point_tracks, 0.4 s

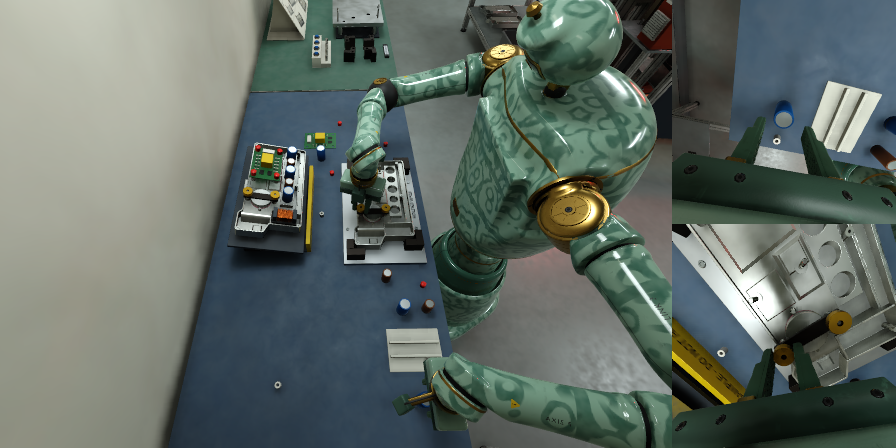R 72 -48 901, 2 54 84, 94 28 -20, 25. L 193 353 639, 1 55 84, -1 -84 55, 47. Base. Camera 819, -1 -55 -84
0: (362.3, 178.4, 0.800)
1: (352.5, 204.1, 0.905)
2: (367.4, 208.2, 0.896)
10: (446.6, 390.7, 0.538)
11: (426.9, 378.3, 0.657)
12: (432.8, 415.8, 0.620)
base: (0.000, 0.000, 0.000)

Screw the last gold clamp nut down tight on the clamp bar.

0: (362.1, 178.6, 0.801)
1: (349.8, 203.8, 0.907)
2: (369.9, 208.8, 0.896)
10: (446.6, 390.7, 0.538)
11: (426.8, 378.3, 0.657)
12: (432.7, 415.9, 0.620)
